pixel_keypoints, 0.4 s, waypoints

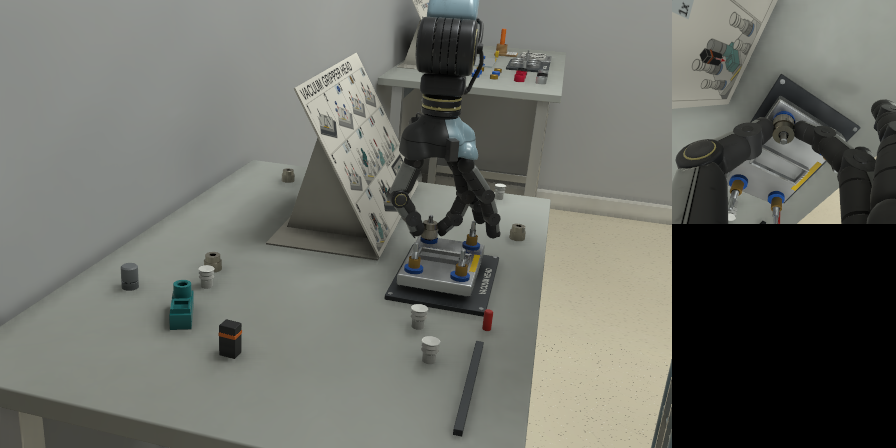R 151 -2 1218, -4 93 35, 97 -5 24, 19, tips 0 -23 175, 30 100 174, 0 20 177, -30 95 176. Base. Camera 488, 5 -93 -35

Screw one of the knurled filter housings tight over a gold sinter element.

R601389500585496505601499494t500524490i500498501m500464482r500500500 B500500500
